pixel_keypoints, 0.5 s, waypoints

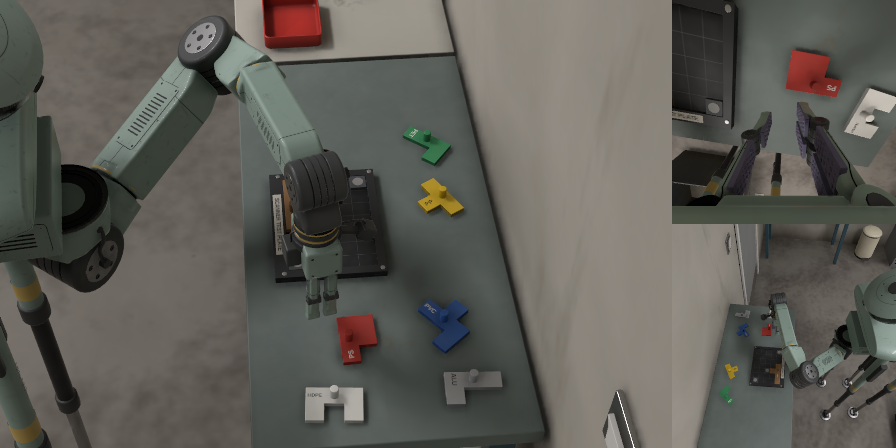R -28 106 1630, -1 66 75, 28 72 -63, 32. Base. Camera 2262, 0 -66 -75

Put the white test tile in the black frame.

R496634454491689457500732455 B500500500
